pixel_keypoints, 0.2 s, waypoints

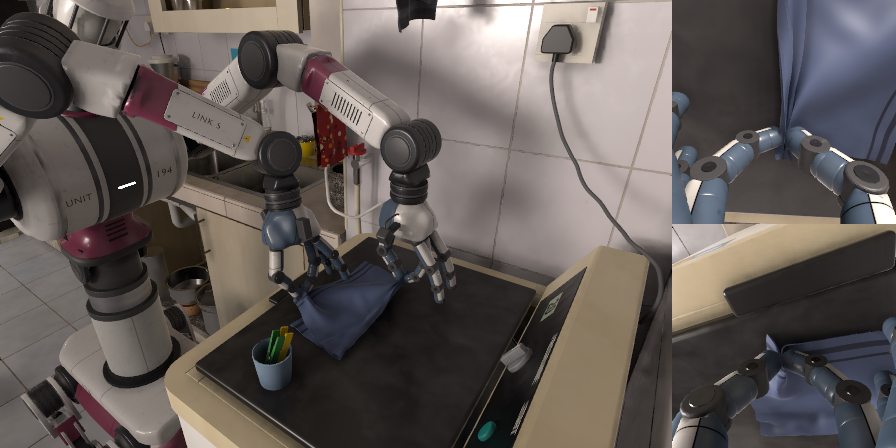R -60 109 733, 16 94 30, 78 -30 55, 0, tips 0 -11 145, 23 80 144, 0 6 147, -23 80 144. L 121 88 749, 3 89 45, -80 -25 55, 0, tips 0 10 144, 23 -77 145, 0 -8 146, -23 -78 145. Camera 459, -3 -89 -46

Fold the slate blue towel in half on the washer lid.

R452487490459590488471582492t500518491i500494503m500473485r500497501 L570482500t500470480i500499500m500542467r500500500
